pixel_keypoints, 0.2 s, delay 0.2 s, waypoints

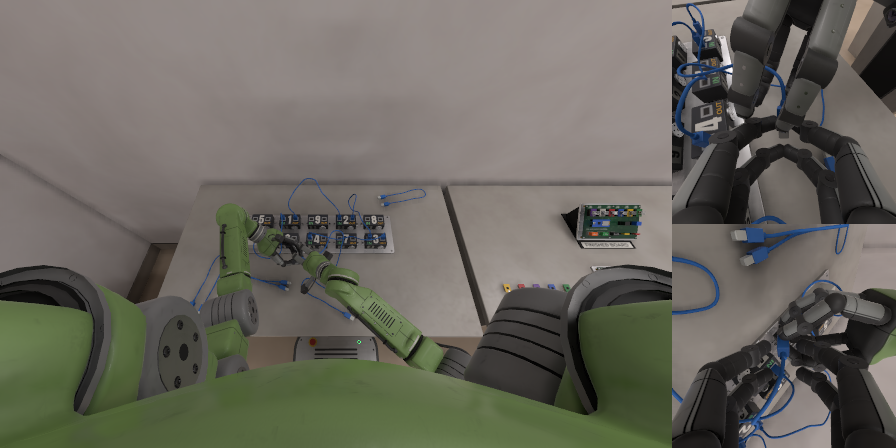R -108 111 782, -50 -17 85, -65 -57 -50, 27, tips 18 -21 147, 18 22 147, -18 22 147, -18 -22 147. L -144 124 800, 66 57 49, -36 81 -45, 8, tips 19 11 145, 18 -13 145, -18 -5 145, -18 5 145. Base. Head 0 60. Camera 840, 0 -49 -87

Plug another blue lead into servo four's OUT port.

R483563500472550496465543504t500508500i500493500m500493500r500508500 L432524500457553504460547498t500471483i500541472m500539470r500461470 B500500500 E499500
